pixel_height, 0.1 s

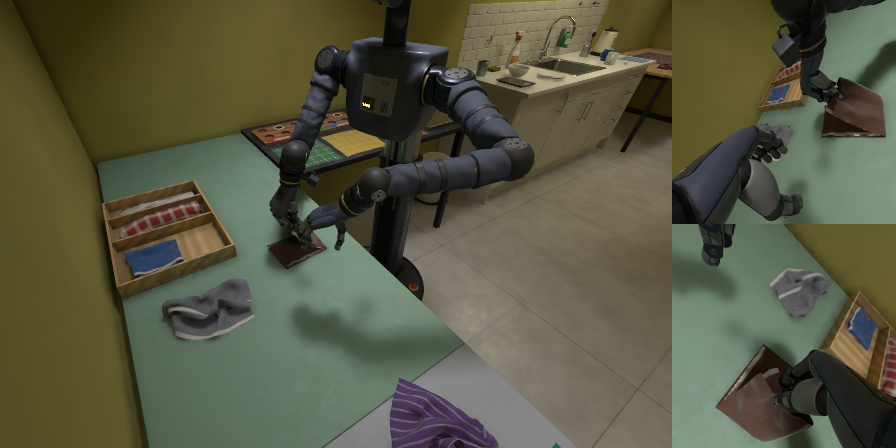R -116 627 811, 30 92 25, -71 39 -58, 0, tips 15 42 126, 23 55 127, 3 50 127, -12 47 121, -28 49 110. L -24 549 632, -7 100 -5, 98 6 -21, 60, tips 15 -9 124, 21 -84 125, 4 -85 125, -12 -85 122, -27 -87 109. Base. Camera 732, 1 61 79, 100 -2 0

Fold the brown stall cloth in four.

R292226095502500496500t502526490i497485494m502491495r500500500l500500500 L322242183500500500501t500500500i500501500m500500500r500500500l500499500 B500500500
